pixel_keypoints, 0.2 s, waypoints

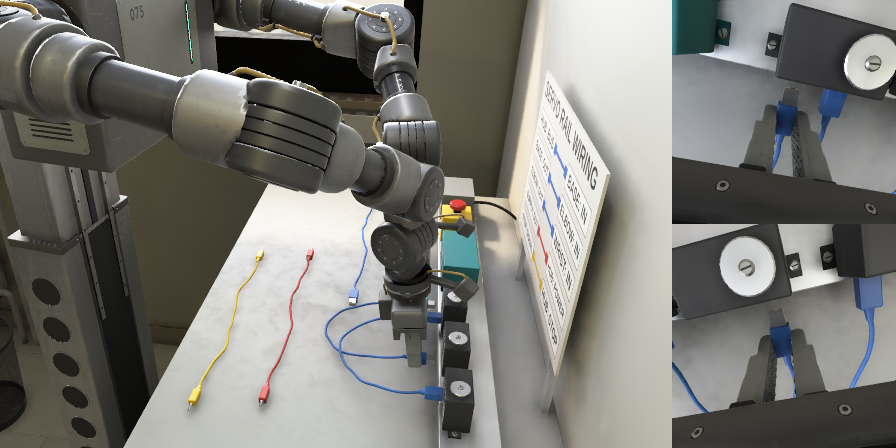R 121 200 937, 13 87 47, -14 49 -86, 15. L 144 132 1056, 12 87 47, -14 49 -86, 15. Base. Camera 681, 1 -87 -50

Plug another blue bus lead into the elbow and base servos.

R576598499580687493581699506 L581524499585618506585607494 B500500500
